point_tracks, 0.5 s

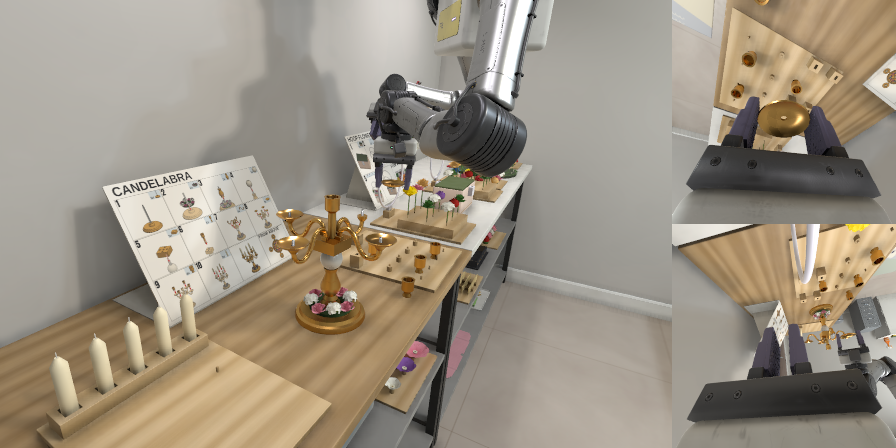R 134 -290 1303, -31 93 -18, 85 19 -48, 15. L 137 -100 961, -2 94 35, -97 -10 22, 57. Base. Camera 473, 2 -94 -34
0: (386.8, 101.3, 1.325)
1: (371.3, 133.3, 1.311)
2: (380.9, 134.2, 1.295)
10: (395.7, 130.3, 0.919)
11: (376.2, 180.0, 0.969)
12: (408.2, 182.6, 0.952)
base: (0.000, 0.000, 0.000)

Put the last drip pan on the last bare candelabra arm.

0: (386.9, 101.4, 1.325)
1: (371.4, 133.3, 1.312)
2: (381.0, 134.3, 1.295)
10: (373.7, 126.4, 0.833)
11: (354.8, 181.3, 0.882)
12: (387.0, 183.9, 0.866)
